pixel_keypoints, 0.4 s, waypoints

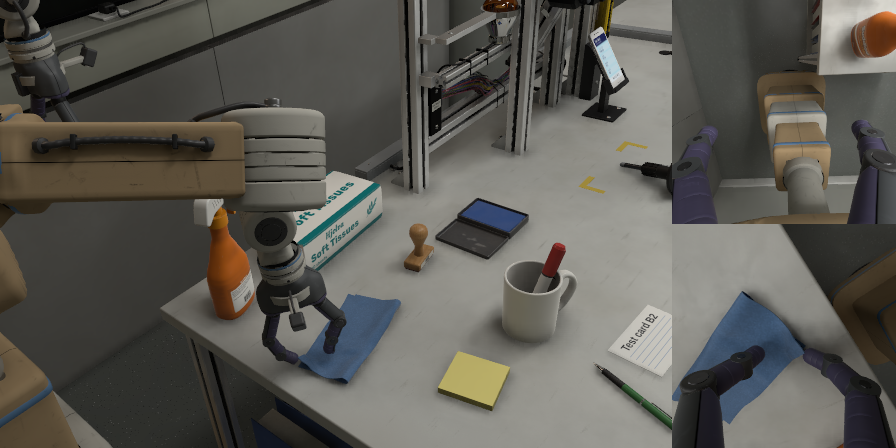R -37 181 942, 20 80 56, -96 26 -2, 37, tips 0 -27 146, 0 26 146. L -404 -109 985, 9 83 55, 75 31 -59, 126, tips 0 75 146, 0 -74 147. Camera 693, -9 -83 -55

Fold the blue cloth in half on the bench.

R450594500491678500450695500t500500500i500500500 L206277500258409500209373500
